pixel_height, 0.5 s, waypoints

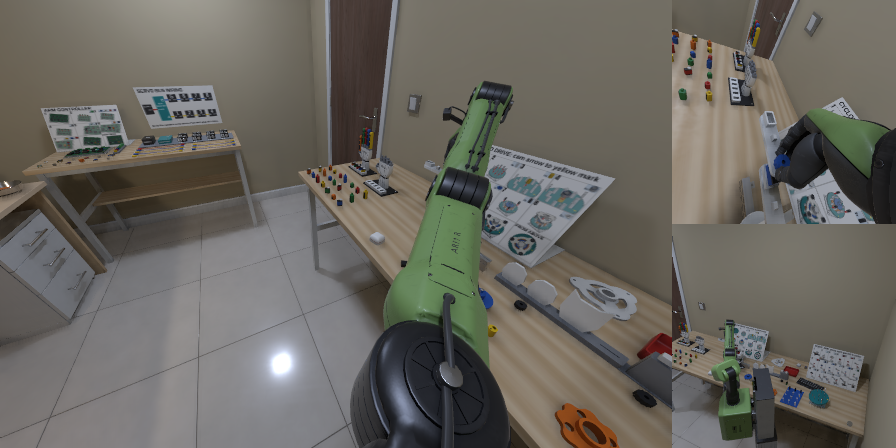R 356 264 677, -5 100 -6, 27 8 96, 15, tips 11 31 124, 22 61 126, 5 62 125, -11 43 56. Base. Head -60 35. Camera 503, 0 58 82, 100 0 0

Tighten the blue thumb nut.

R449168239497521496485t513538482i498479491m500482492r500500500 B500500500 E500500
